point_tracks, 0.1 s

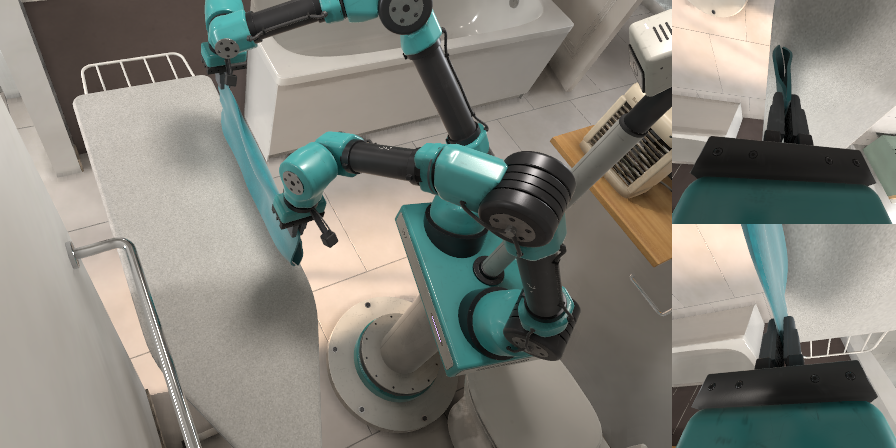R -280 -357 1242, -20 52 83, -88 27 -39, 5. L -89 5 1067, -19 53 82, -88 27 -38, 5. Camera 1939, 19 -52 -83
0: (223.2, 39.6, 1.143)
1: (227.1, 78.5, 1.247)
2: (217.4, 80.1, 1.238)
10: (301.2, 192.8, 0.969)
11: (288.2, 227.2, 1.063)
12: (298.9, 224.0, 1.072)

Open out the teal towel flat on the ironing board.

0: (232.8, 37.8, 1.150)
1: (235.1, 76.8, 1.253)
2: (227.4, 78.2, 1.246)
10: (311.6, 189.2, 0.976)
11: (299.0, 223.3, 1.071)
12: (307.4, 220.7, 1.079)
